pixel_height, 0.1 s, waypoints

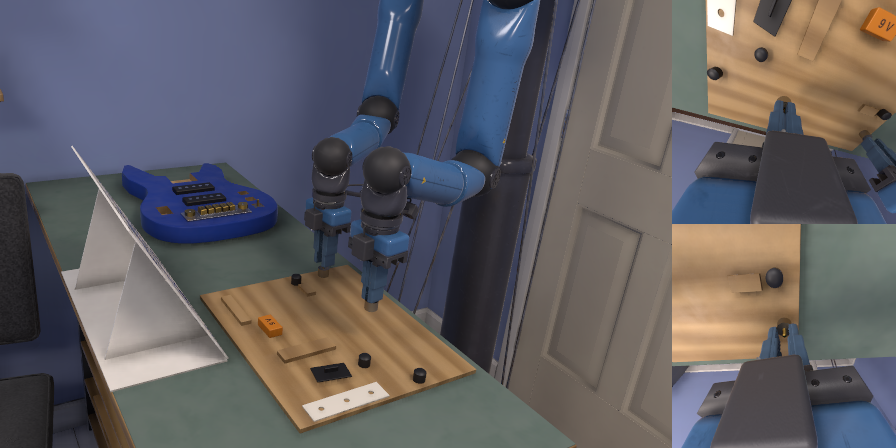R 21 602 1212, 0 100 0, -62 0 79, 15. L 104 543 973, 0 100 0, -64 0 77, 5. Base. Camera 652, 3 40 92, 100 -7 0

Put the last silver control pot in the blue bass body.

R323259045500500500501 L372292109500500500495 B500499500
